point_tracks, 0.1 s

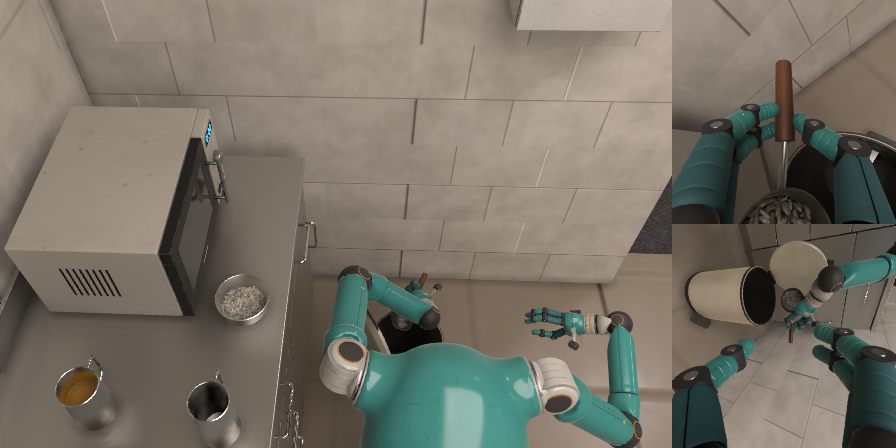R 592 303 1893, -86 10 50, -44 -64 -63, 59, tips 0 -39 146, 12 38 147, -12 38 147. L 277 225 2143, -1 -25 97, 73 66 18, 11, tips 0 16 146, 12 -13 146, -12 -11 146. Camera 2309, -3 -62 -78
0: (575.2, 323.6, 1.834)
1: (536.1, 331.4, 1.918)
2: (529.8, 317.1, 1.868)
3: (0.000, -0.039, 0.146)
4: (0.012, 0.038, 0.147)
5: (-0.012, 0.038, 0.147)
10: (422.1, 302.6, 2.027)
11: (420.2, 292.5, 2.146)
12: (413.7, 286.5, 2.140)
13: (0.000, 0.016, 0.146)
14: (0.012, -0.013, 0.146)
15: (-0.012, -0.011, 0.146)

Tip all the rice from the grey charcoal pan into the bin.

0: (575.2, 323.7, 1.833)
1: (536.2, 331.5, 1.918)
2: (529.8, 317.1, 1.868)
10: (423.1, 303.2, 2.025)
11: (419.1, 291.7, 2.143)
12: (415.1, 287.8, 2.139)
13: (0.000, -0.010, 0.133)
14: (0.012, 0.006, 0.139)
15: (-0.012, 0.013, 0.131)
